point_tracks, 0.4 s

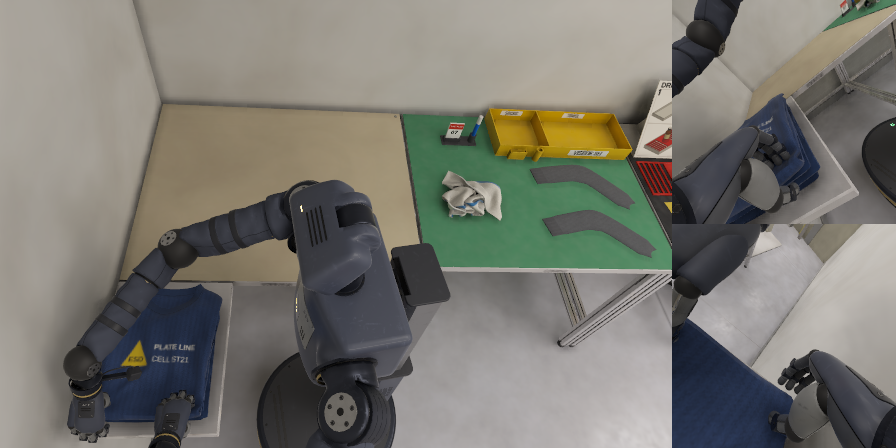R -557 465 1152, -18 38 91, 1 92 -38, 38, tips 14 18 124, 21 70 126, 4 70 125, -12 71 121, -28 73 109. L -363 470 1171, -10 38 92, 2 93 -38, 34, tips 15 -23 124, 21 -72 125, 4 -72 125, -13 -71 122, -28 -73 109. Base. Camera 1338, 9 -56 -82
0: (90.2, 415.0, 1.043)
1: (106.3, 402.7, 1.163)
2: (102.2, 428.5, 1.141)
3: (0.014, 0.018, 0.124)
4: (0.021, 0.070, 0.126)
5: (0.004, 0.070, 0.125)
6: (-0.012, 0.071, 0.121)
7: (-0.028, 0.073, 0.109)
10: (176.6, 414.0, 1.060)
11: (185.9, 426.3, 1.161)
12: (188.0, 402.7, 1.181)
13: (0.015, -0.023, 0.124)
14: (0.021, -0.072, 0.125)
15: (0.004, -0.072, 0.125)
16: (-0.013, -0.071, 0.122)
17: (-0.028, -0.073, 0.109)
base: (0.000, 0.000, 0.000)

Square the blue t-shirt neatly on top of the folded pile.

0: (89.5, 415.3, 1.041)
1: (106.0, 403.0, 1.161)
2: (101.2, 431.3, 1.136)
3: (0.015, 0.018, 0.125)
4: (0.021, 0.074, 0.126)
5: (0.004, 0.075, 0.125)
6: (-0.012, 0.076, 0.121)
7: (-0.028, 0.078, 0.109)
10: (176.0, 414.2, 1.057)
11: (185.2, 429.7, 1.154)
12: (187.8, 402.3, 1.179)
13: (0.015, -0.018, 0.124)
14: (0.021, -0.075, 0.125)
15: (0.004, -0.076, 0.125)
16: (-0.013, -0.075, 0.122)
17: (-0.028, -0.077, 0.109)
